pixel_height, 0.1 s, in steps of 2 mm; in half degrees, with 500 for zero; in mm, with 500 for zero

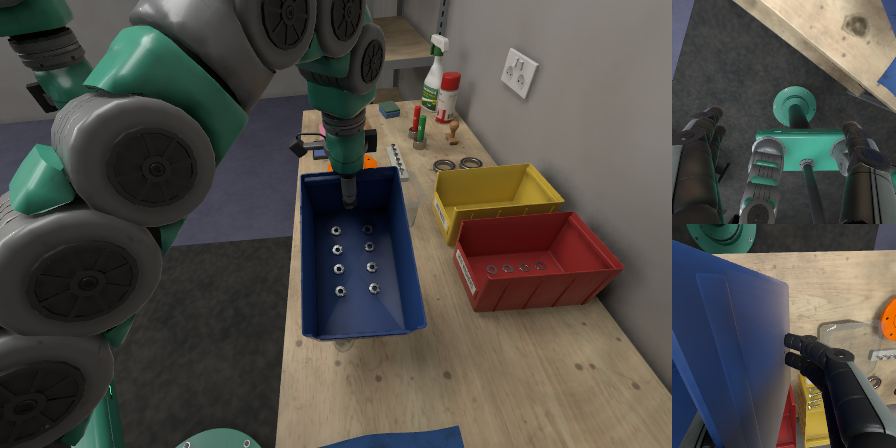R -4 344 412, 0 99 10, -5 -10 99, 0, tips 0 -7 145, 12 7 146, -12 7 146. L -327 233 379, 0 100 0, 54 0 -84, 126, tips 0 75 145, 12 -74 147, -12 -74 147. Camera 1484, -5 70 71, 100 8 0

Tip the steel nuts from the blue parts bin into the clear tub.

R349193573502501500501t500530479i500477487m500477487 L129168625
